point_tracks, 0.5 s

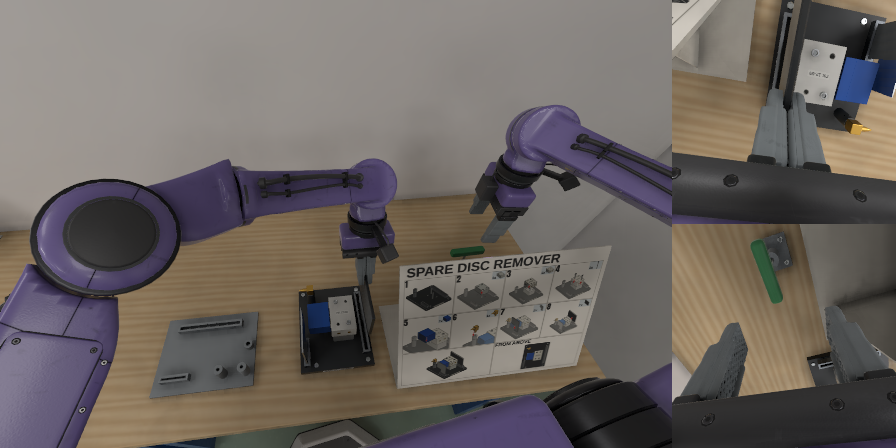R 310 -3 587, -1 65 76, -1 76 -65, 68. L 59 107 578, 3 82 57, -99 8 -7, 5. Base. Camera 704, 0 -65 -76
0: (510.9, 177.4, 0.495)
1: (476.1, 206.5, 0.615)
2: (490.0, 238.3, 0.558)
10: (365.5, 227.7, 0.510)
11: (357.4, 275.4, 0.577)
12: (369.6, 274.2, 0.579)
base: (0.000, 0.000, 0.000)

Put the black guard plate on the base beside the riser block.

0: (510.8, 177.4, 0.495)
1: (476.0, 206.4, 0.615)
2: (489.9, 238.3, 0.558)
10: (363.2, 244.7, 0.545)
11: (357.0, 287.7, 0.612)
12: (366.2, 286.8, 0.614)
base: (0.000, 0.000, -0.001)
